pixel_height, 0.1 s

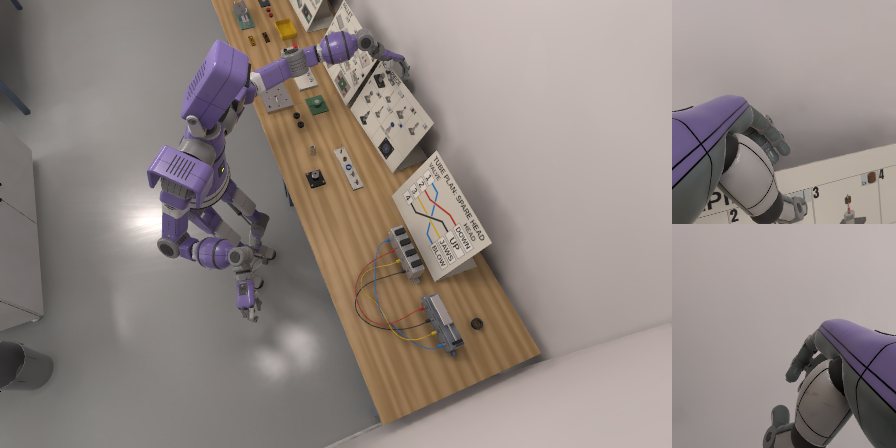R -250 1433 358, 26 84 -47, -6 -47 -88, 16, tips 17 25 107, 17 69 108, 6 44 74, -10 40 66. L 292 1224 1307, 30 82 -49, -90 7 -44, 47, tips 15 -16 124, 21 -78 125, 4 -78 125, -12 -79 122. Base. Camera 1514, 2 89 45, 100 -2 0

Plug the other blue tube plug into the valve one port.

R257314080500500500501t501500500i500500500m500500500r500500500 L399085270500500500492t500495500i500505500m500505500r500505500 B500500500
